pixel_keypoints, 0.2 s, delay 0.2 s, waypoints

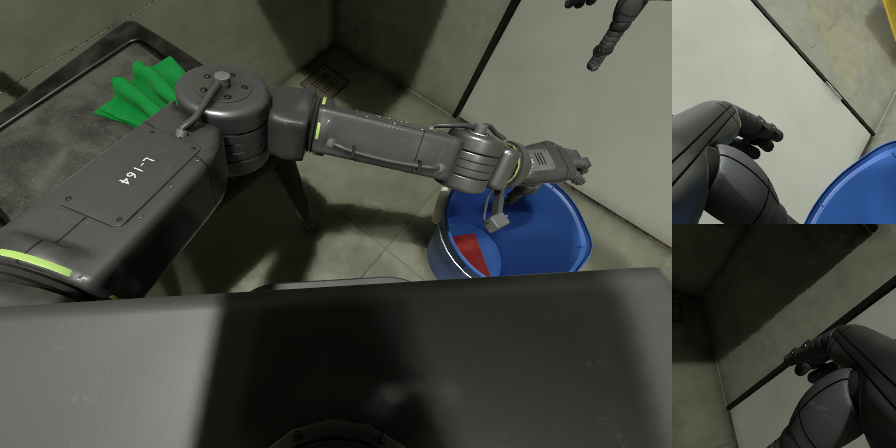R 326 -253 389, -1 23 97, -6 -97 23, 81, tips 13 -10 103, 18 89 104, 3 89 105, -11 90 102, -24 88 86. L 335 -56 483, 48 25 84, -86 31 40, 81, tips 13 11 103, 17 -90 104, 4 -90 106, -10 -90 102, -24 -87 86. Camera 820, 0 -37 -93

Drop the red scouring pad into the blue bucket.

R852094500757258499737165501 L738361326t500500500i500500500m500500500r500500500l500499500
